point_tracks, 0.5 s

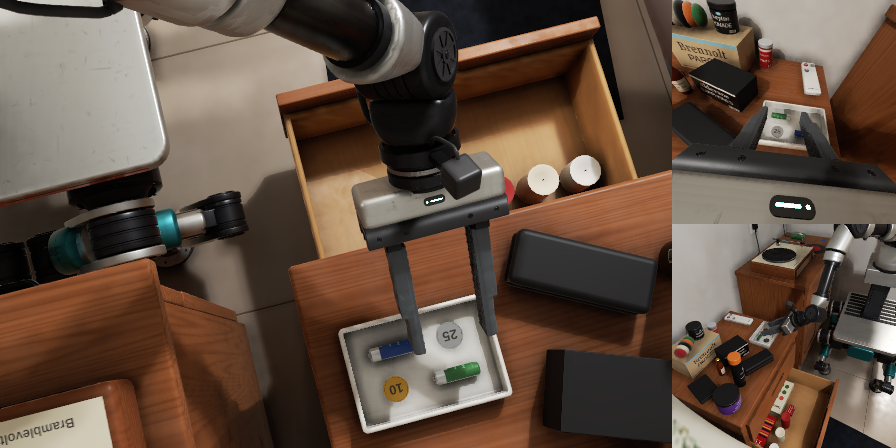R 113 102 751, 21 87 44, -97 25 -4, 60. Camera 1376, 0 -16 -99
0: (431.8, 219.8, 0.698)
1: (490.3, 317.3, 0.752)
2: (411.2, 338.5, 0.749)

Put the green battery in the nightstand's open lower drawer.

0: (430.4, 221.4, 0.707)
1: (488.3, 317.7, 0.761)
2: (410.2, 338.6, 0.758)
